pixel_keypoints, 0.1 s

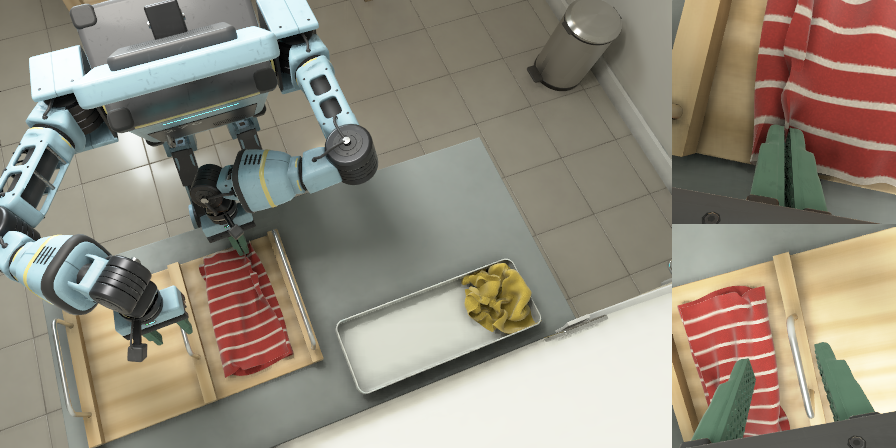R -309 205 960, 11 54 84, -94 34 -9, 48. L -225 60 1220, 20 67 71, -94 35 -6, 3. Base. Camera 1205, 4 -35 -94

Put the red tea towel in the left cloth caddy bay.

R310623500 L392483503402539502417531504 B500500500
